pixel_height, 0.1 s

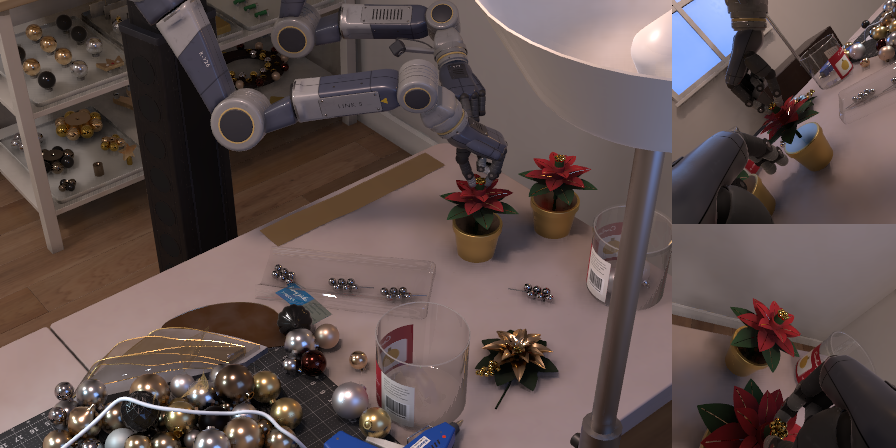R 222 1075 1550, 1 100 0, 100 -2 8, 3, tips 16 33 124, 16 59 125, 6 45 63, -10 43 56, -22 41 51. L 200 1110 1752, 6 93 -37, -16 38 91, 88, tips 15 5 124, 24 -98 126, 6 -98 126, -10 -40 66, -22 -39 59. Base. Camera 1234, -2 60 80, 100 3 0

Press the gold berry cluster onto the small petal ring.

R479180156500500500497t503524491i505476489m500500500r500500500l500500500 Lt500500500i500500500m500499500r500500500l500500500 B500500500
